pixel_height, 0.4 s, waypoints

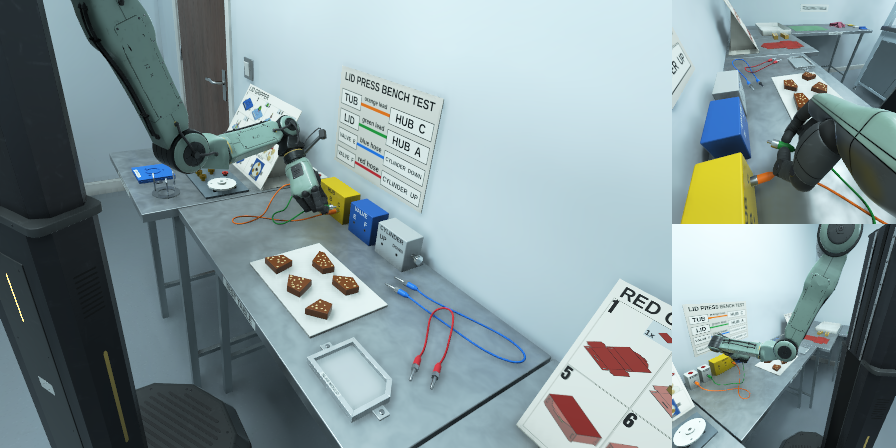R 18 573 1106, 53 84 5, -1 6 -100, 0, tips 22 41 128, 25 67 130, 8 54 76, -14 52 67. Base. Camera 641, 4 49 87, 100 -8 0

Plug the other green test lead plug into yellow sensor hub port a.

R316202068507468501499t502508497i502492496m500500500r500500500 B500500500
